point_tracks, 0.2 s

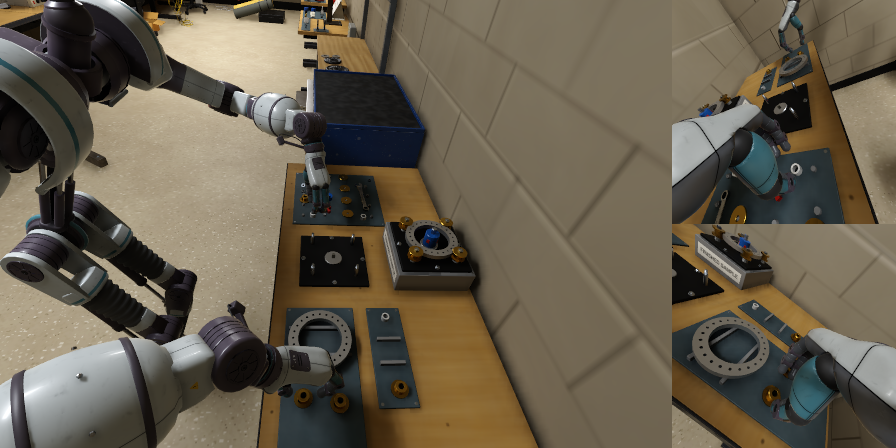R -63 329 663, -9 74 67, 98 -6 19, 46, tips 21 25 153, 34 91 154, 9 91 154. L -72 -70 1109, -8 75 66, -43 -62 66, 38, tips 21 -29 153, 34 -88 154, 9 -88 154. Base. Camera 1554, 8 -74 -66
0: (305.2, 358.6, 0.583)
1: (287.2, 388.9, 0.657)
2: (319.8, 384.0, 0.669)
3: (0.021, 0.025, 0.153)
4: (0.034, 0.091, 0.154)
5: (0.009, 0.091, 0.154)
10: (315.3, 171.9, 1.030)
11: (310.5, 197.3, 1.128)
12: (317.1, 207.4, 1.090)
13: (0.021, -0.029, 0.153)
14: (0.034, -0.088, 0.154)
15: (0.009, -0.088, 0.154)
base: (0.000, 0.000, 0.000)

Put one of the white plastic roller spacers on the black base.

0: (304.9, 363.1, 0.592)
1: (286.7, 392.2, 0.666)
2: (318.9, 387.7, 0.678)
3: (0.022, 0.024, 0.153)
10: (314.5, 176.4, 1.039)
11: (309.7, 201.2, 1.137)
12: (316.3, 211.3, 1.099)
14: (0.033, -0.088, 0.154)
